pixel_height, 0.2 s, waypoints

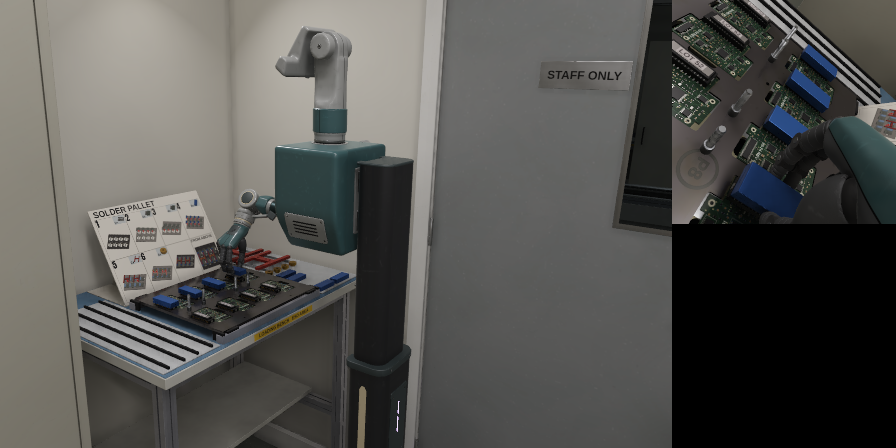R -311 605 1713, 0 100 0, -56 0 -83, 24, tips 16 26 124, 24 66 125, 7 66 126, -10 42 56, -22 42 51. Base. Camera 669, 1 26 97, 100 -2 0

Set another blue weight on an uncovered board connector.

R233269057501500502485t501518495i499491497m499490496r500500500l501499501 B500500500
